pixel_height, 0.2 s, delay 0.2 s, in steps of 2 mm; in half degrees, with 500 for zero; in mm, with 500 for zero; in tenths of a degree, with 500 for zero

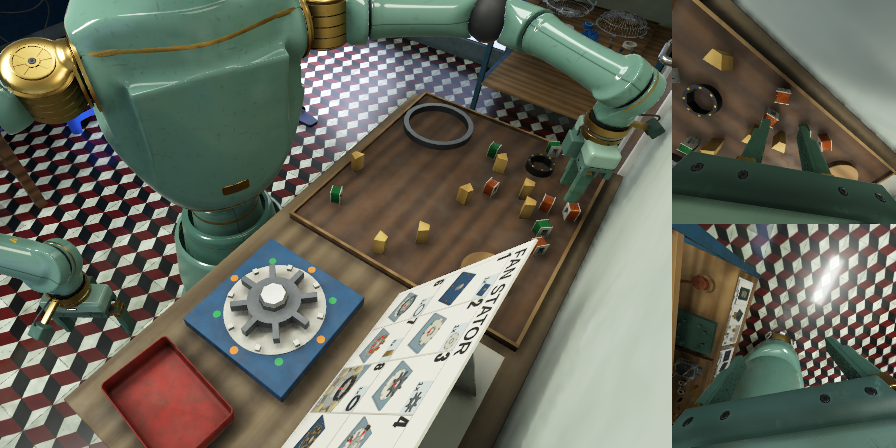R -468 827 445, 0 100 0, -100 0 2, 110. L 439 578 600, -2 100 0, -18 -1 -98, 38. Base. Camera 1491, 1 75 66, 100 -1 0

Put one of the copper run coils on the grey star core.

L580193446500495498500 B500500500
